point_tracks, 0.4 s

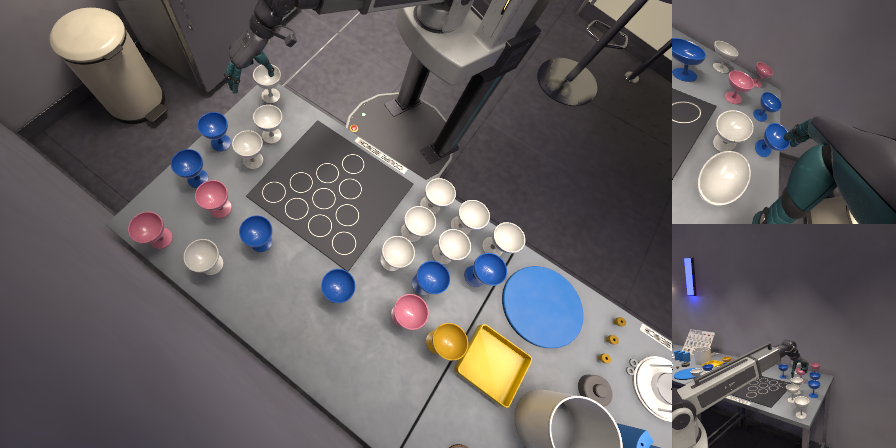R -234 -399 956, -5 34 94, -86 46 -22, 93, tips 15 -10 122, 24 103 119, 6 105 123, -9 32 79, -19 32 72. Base. Camera 981, 5 -34 -94
0: (242.3, 43.5, 0.844)
1: (269.3, 71.9, 0.968)
2: (232.2, 87.1, 0.944)
3: (0.015, -0.010, 0.122)
4: (0.024, 0.103, 0.119)
5: (0.006, 0.105, 0.123)
6: (-0.009, 0.032, 0.079)
7: (-0.019, 0.032, 0.072)
base: (0.000, 0.000, 0.000)

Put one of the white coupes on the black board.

0: (255.6, 71.5, 0.890)
1: (279.9, 95.6, 1.015)
2: (244.4, 109.8, 0.991)
5: (0.005, 0.105, 0.123)
6: (-0.009, 0.032, 0.078)
7: (-0.018, 0.032, 0.072)
